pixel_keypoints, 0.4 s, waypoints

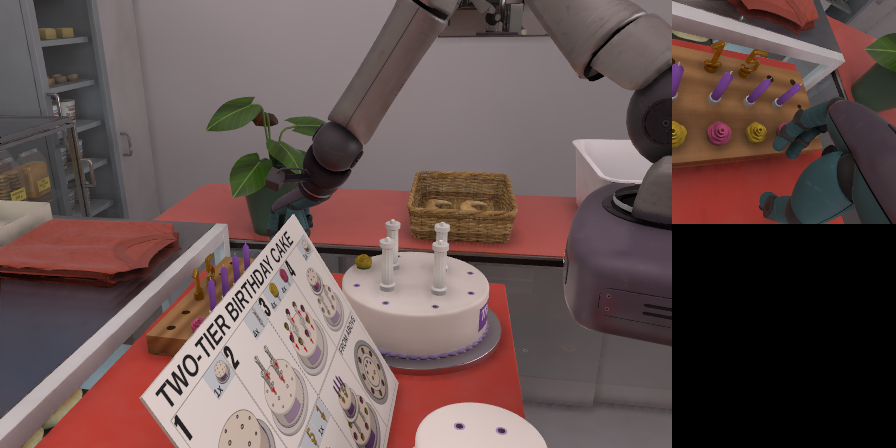R -78 51 1050, 2 94 34, -66 -24 71, 40, tips 15 19 124, 24 74 125, 6 74 125, -10 41 66, -21 39 59. Base. Camera 539, -2 -94 -35

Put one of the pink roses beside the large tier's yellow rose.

R410449491423556490406541492t500499500i500501500m500500500r500500500l500500500 B500500500
